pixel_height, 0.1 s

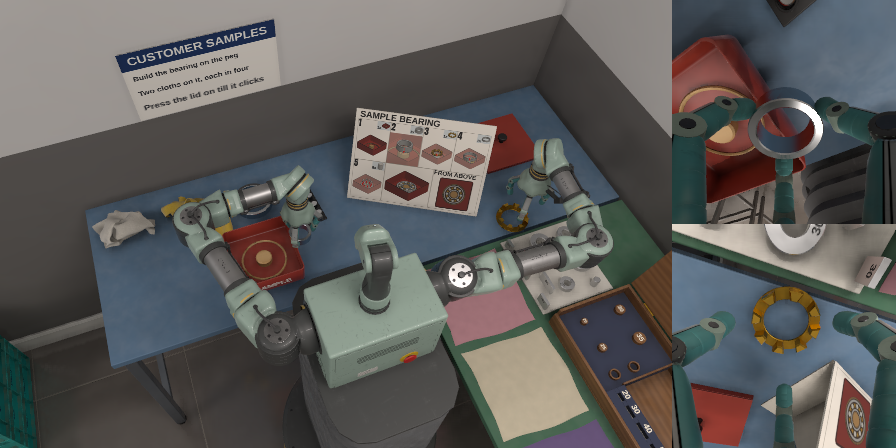R 583 1459 1008, 0 100 0, -99 0 -13, 95, tips 0 -55 147, 48 28 147, -48 28 147. L -99 1456 902, -1 100 0, 94 1 35, 60, tips 0 39 146, 31 -18 146, -34 -19 146. Base. Camera 1560, 0 84 54, 100 -1 0

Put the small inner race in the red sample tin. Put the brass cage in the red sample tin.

R519203091500521500510t500496500i503502500m496502500 L287234104500500500485t500486496i482511494m519511494 B500500500
